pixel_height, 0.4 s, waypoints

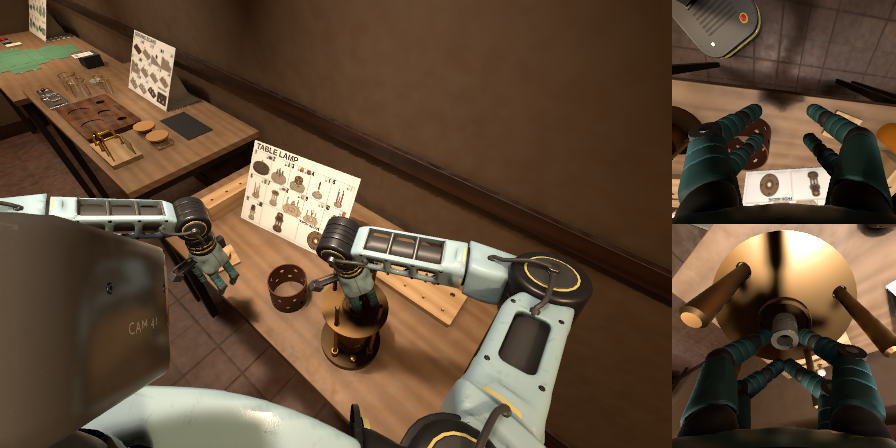R 76 623 366, 28 96 7, -27 0 96, 20, tips 19 -17 131, 19 19 131, -19 6 127, -19 -6 127. L -281 662 431, -2 100 1, -83 -2 56, 45, tips 19 31 131, 19 -30 131, -19 -31 131, -19 31 131. Base. Camera 857, 2 72 69, 100 -2 0

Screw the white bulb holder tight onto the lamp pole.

R361302235500623499485t500512496i500479492m500492496r500508496 L217279195500500500501t500499500i500500500m500501500r500500500 B500500500
